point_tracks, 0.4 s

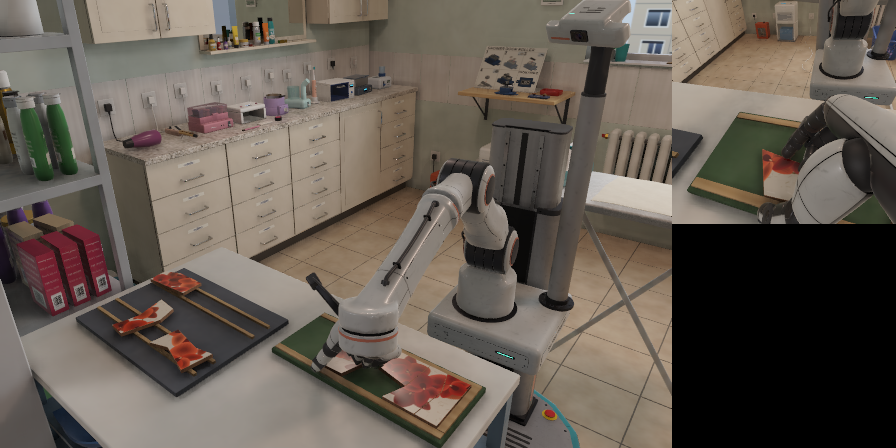R -3 256 1013, -48 61 63, 64 -24 73, 43, tips 21 22 177, 21 111 178, 9 61 105, -14 57 94, -31 55 85. Base. Camera 686, -2 -91 -41
0: (364.9, 322.8, 0.938)
1: (322.8, 359.3, 0.990)
2: (343.4, 345.8, 1.036)
3: (0.021, 0.022, 0.177)
4: (0.021, 0.111, 0.178)
5: (0.009, 0.061, 0.105)
6: (-0.014, 0.057, 0.094)
7: (-0.031, 0.055, 0.085)
base: (0.000, 0.000, 0.000)

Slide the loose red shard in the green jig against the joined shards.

0: (364.2, 323.0, 0.936)
1: (321.8, 359.6, 0.987)
2: (342.3, 346.3, 1.033)
4: (0.022, 0.109, 0.178)
5: (0.009, 0.062, 0.105)
6: (-0.014, 0.057, 0.093)
7: (-0.030, 0.055, 0.084)
